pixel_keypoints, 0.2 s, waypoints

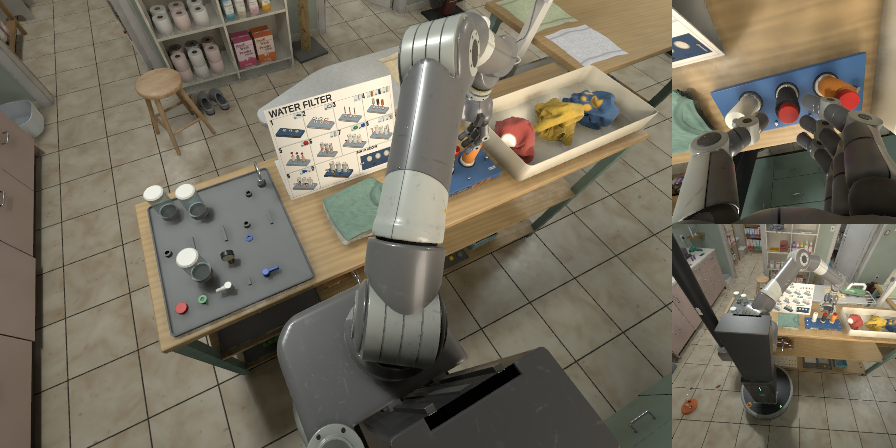R 378 -257 994, 0 52 86, 99 -13 7, 42, tips 0 -33 176, 30 31 178, 0 32 178, -30 31 178. Base. Head -26 60. Camera 895, 0 -50 -87

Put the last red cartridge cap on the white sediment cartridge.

R626327464604377467620373468t500500500i500500500m500500500r500500500 B500500500
